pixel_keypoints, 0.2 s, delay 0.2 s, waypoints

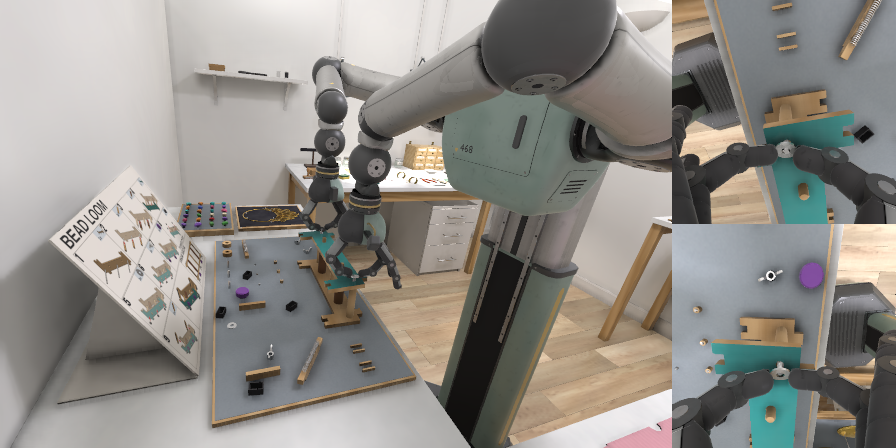R -35 15 869, -8 93 36, 91 -8 42, 11, tips 0 -18 129, 23 87 141, 0 11 131, -23 92 138. L 40 108 658, -9 93 37, -99 -5 -11, 11, tips 0 16 129, 23 -83 142, 0 -13 131, -23 -83 142. Camera 456, 9 -93 -37

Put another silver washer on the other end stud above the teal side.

R489448505483512507489511502t500504499i500505496m500494498r500500500 L524501505513581505523581503t500496498i500500500m500506497r500500500
